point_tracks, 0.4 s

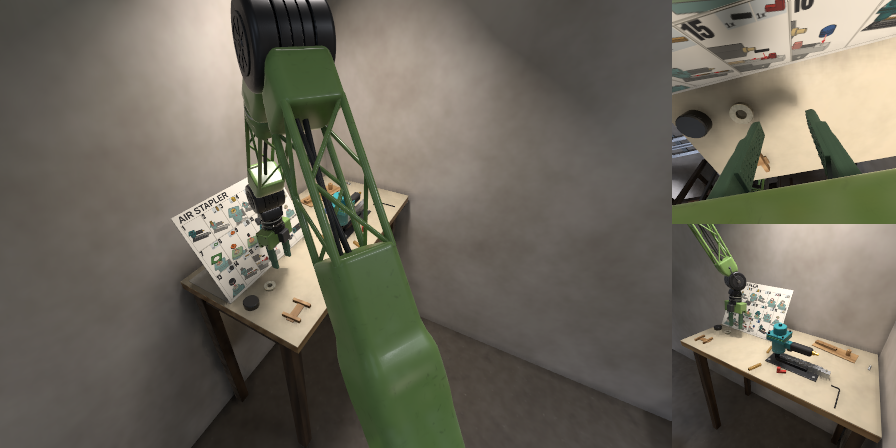R -177 120 955, 10 84 54, 47 -51 72, 55. Base. Head -23 35. Camera 707, 0 -82 -57
0: (273.4, 229.4, 0.891)
1: (274.0, 266.7, 0.929)
2: (287.8, 253.0, 0.982)
base: (0.000, 0.000, 0.000)
head: (-0.403, 0.612)

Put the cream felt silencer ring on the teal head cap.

0: (263.1, 249.0, 0.852)
1: (260.7, 285.6, 0.895)
2: (276.2, 270.6, 0.948)
